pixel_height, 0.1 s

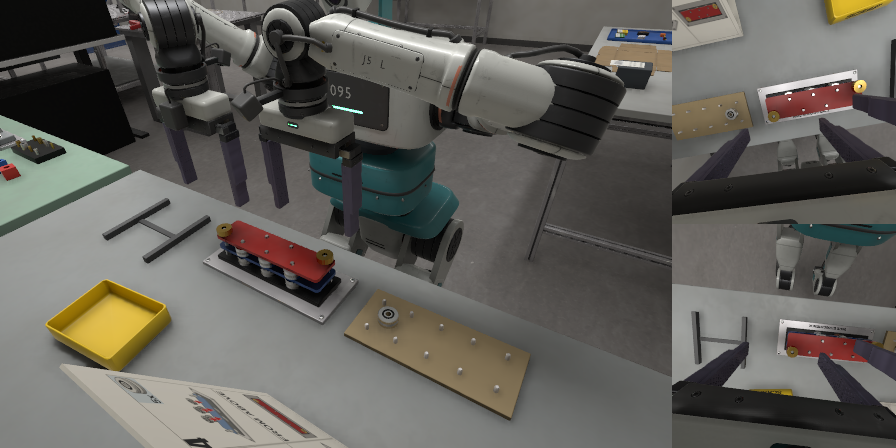R -230 343 588, 0 100 1, 81 0 -59, 128. L -50 345 498, 0 100 1, -81 0 59, 128. Base. Camera 492, -3 60 80, 100 5 0

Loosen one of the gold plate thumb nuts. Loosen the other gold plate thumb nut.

R213185149500500500500 L314210148500500500500 B523501530
